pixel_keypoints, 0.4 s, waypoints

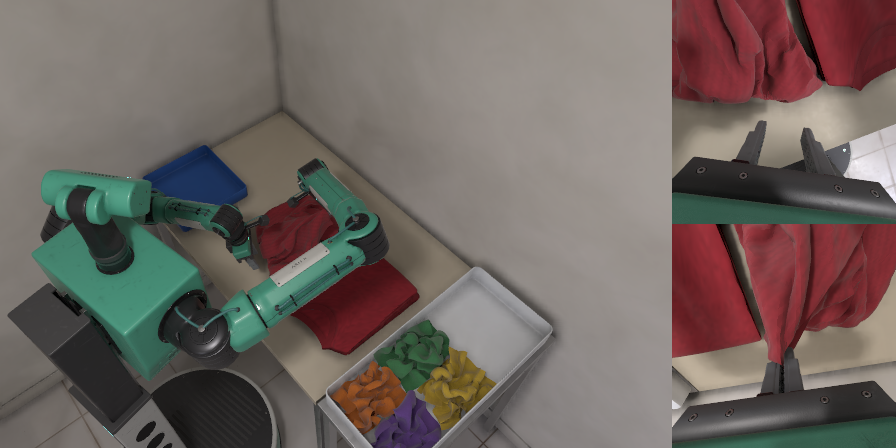R -22 -45 1748, 20 46 86, -64 -61 48, 3. L -251 107 1702, 25 56 79, 17 78 -61, 45. Base. Camera 1543, 0 -61 -79

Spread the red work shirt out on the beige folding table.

R484448500493480501491475499 L404519501419564501418539501 B500500500
